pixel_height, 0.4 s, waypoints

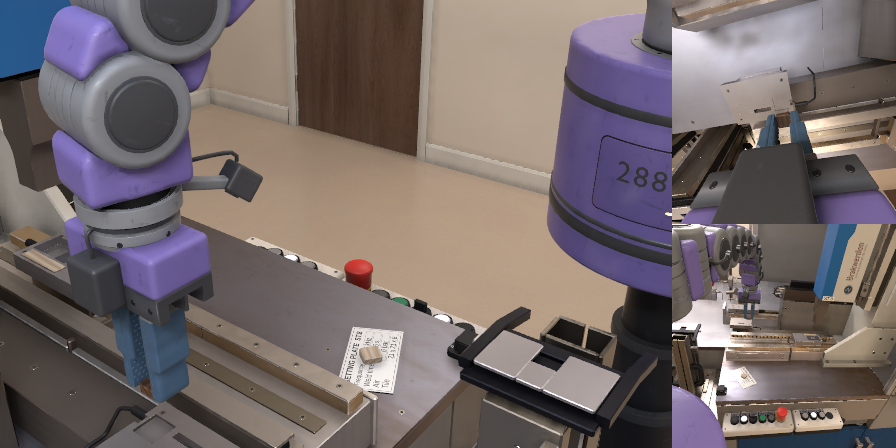R -137 358 460, 1 100 1, -78 1 63, 20. Camera 497, 0 45 89, 100 1 0

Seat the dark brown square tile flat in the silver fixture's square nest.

R148397123500499500490
